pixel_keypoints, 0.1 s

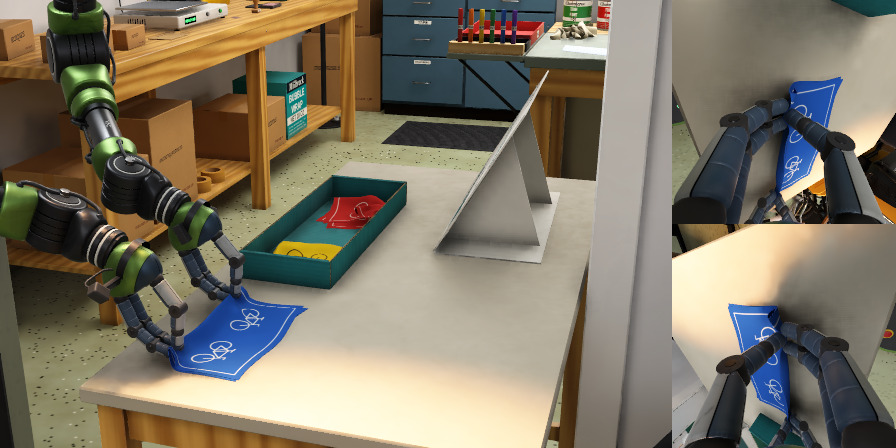R -231 165 1316, 47 87 14, -82 37 44, 0, tips 0 -7 146, 12 5 148, -12 5 147. L -169 105 1479, 47 87 14, 82 -37 -44, 0, tips 0 9 146, 12 -4 147, -12 -3 147. Base. Camera 621, -1 -94 -34

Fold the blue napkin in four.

R294562500342670499328677501t500508496i500493497m500493497 L356499500399595499386602501t500493497i500506498m500508496 B500500500
